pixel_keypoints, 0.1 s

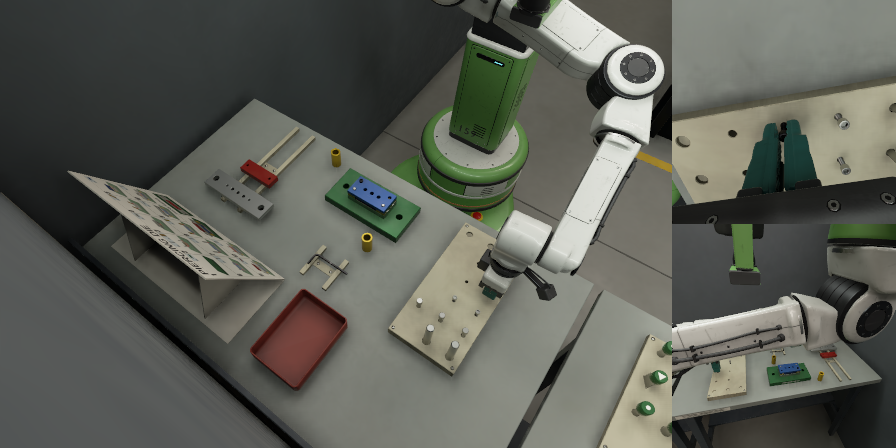R 334 141 996, 6 53 85, -61 69 -39, 9. Base. Camera 993, -6 -53 -85

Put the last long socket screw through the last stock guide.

R669555491657589490652599493 B500500500
